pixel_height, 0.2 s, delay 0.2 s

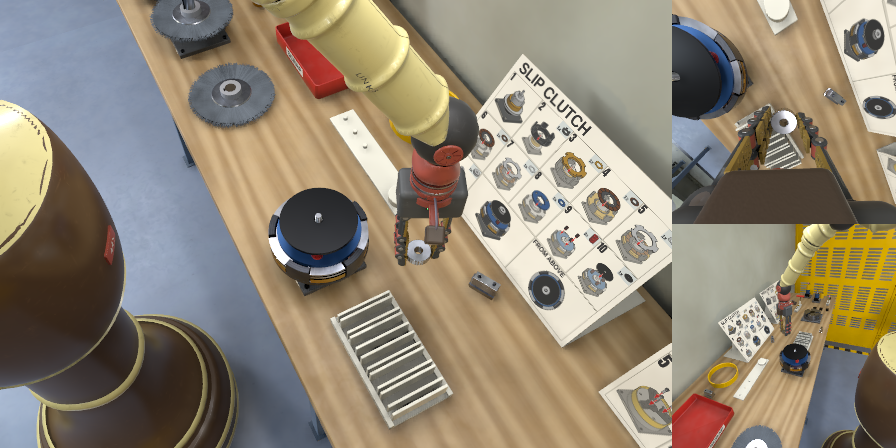R 130 807 468, 1 100 -1, 100 -1 0, 40. Base. Camera 962, 0 84 54, 100 0 0

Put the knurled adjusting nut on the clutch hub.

R384223186500500501493 B500500500
